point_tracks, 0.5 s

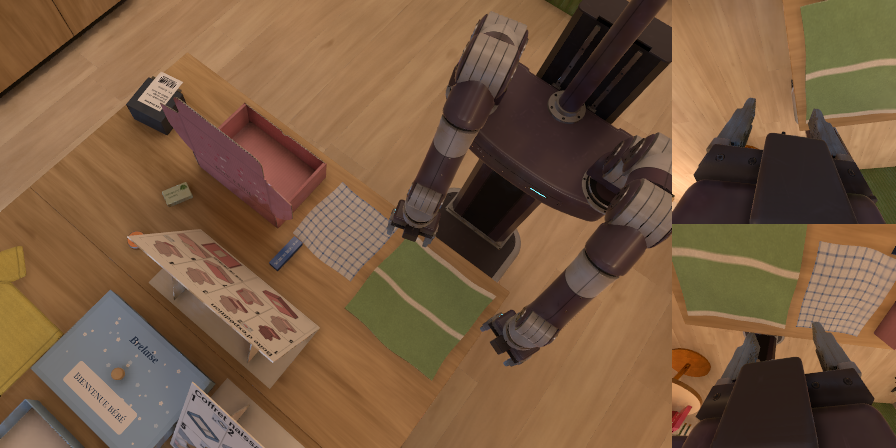R 173 24 1255, -3 36 93, -94 -33 10, 77. L 365 268 1186, -3 36 93, -51 -81 30, 77. Base. Camera 1355, 4 -37 -93
0: (416.5, 214.1, 1.143)
1: (427.4, 240.0, 1.250)
2: (388.2, 226.4, 1.259)
10: (516.7, 333.3, 1.074)
11: (485.0, 323.6, 1.200)
12: (511.0, 361.7, 1.171)
base: (0.000, 0.000, 0.000)

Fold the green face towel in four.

0: (398.5, 239.1, 1.150)
1: (407.6, 255.7, 1.264)
2: (374.1, 256.0, 1.260)
10: (490.9, 341.6, 1.090)
11: (469.7, 332.1, 1.216)
12: (479.3, 367.6, 1.187)
